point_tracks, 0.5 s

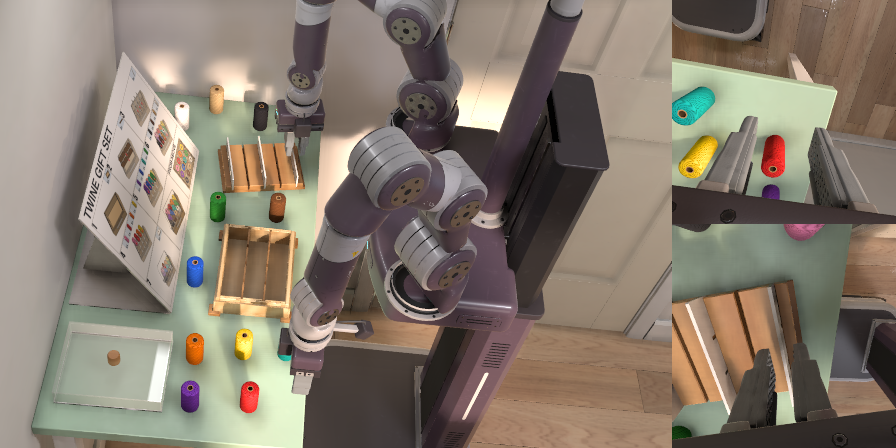R -87 -163 1994, -14 62 78, 97 -6 21, 18. L -58 253 1583, -13 62 77, -4 78 -63, 46. Base. Camera 1522, 13 -62 -77
0: (300.1, 106.3, 1.901)
1: (285.2, 146.8, 1.990)
2: (302.9, 146.1, 1.998)
10: (308.5, 335.1, 1.490)
11: (299.6, 389.9, 1.562)
12: (302.0, 355.9, 1.604)
base: (0.000, 0.000, 0.000)

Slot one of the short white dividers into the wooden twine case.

0: (298.9, 115.9, 1.923)
1: (284.2, 155.7, 2.011)
2: (301.7, 155.0, 2.020)
10: (308.1, 334.9, 1.491)
11: (299.2, 389.7, 1.563)
12: (301.7, 355.7, 1.604)
